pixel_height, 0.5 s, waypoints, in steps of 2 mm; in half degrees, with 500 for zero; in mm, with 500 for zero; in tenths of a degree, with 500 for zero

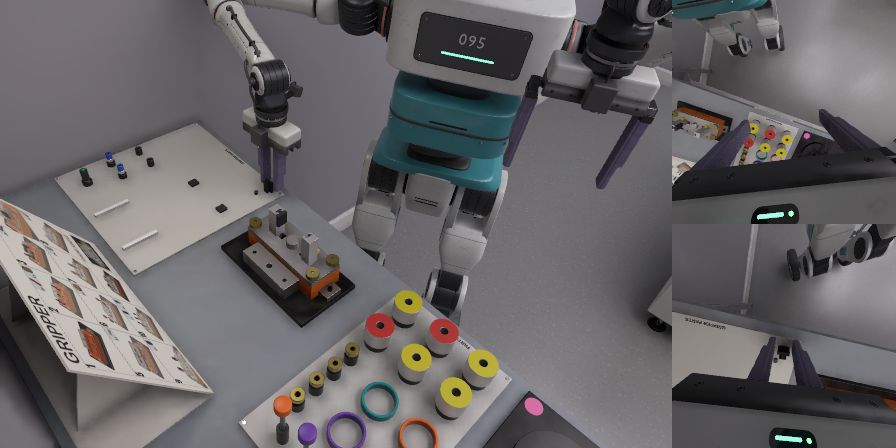R -89 734 862, 0 100 1, 75 1 -66, 31. L 367 439 586, 0 100 0, 96 0 -29, 128. Base. Camera 1613, 5 71 71, 100 -8 0

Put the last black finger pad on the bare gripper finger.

R271180440500500500469 L554167587 B500500500
